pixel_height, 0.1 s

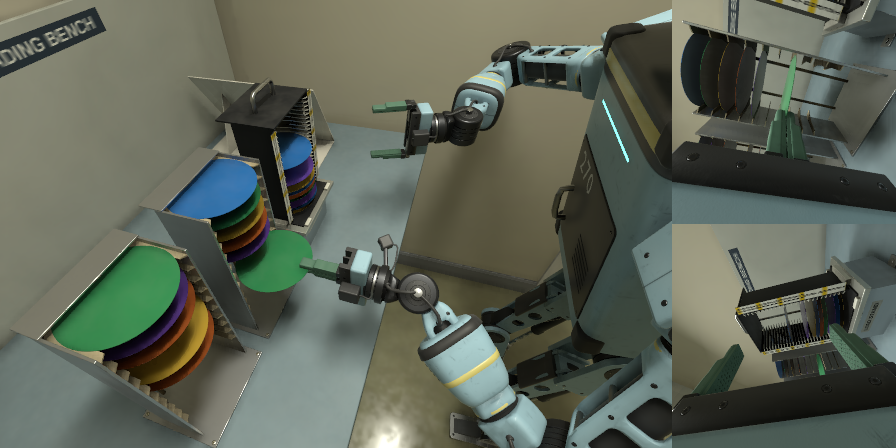R 76 434 695, -100 0 -6, 0 100 0, 110. L -78 517 378, -95 0 32, 0 100 0, 0. Base. Camera 694, -3 73 68, 100 4 0

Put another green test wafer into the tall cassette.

R376132260 L325268179500500500500
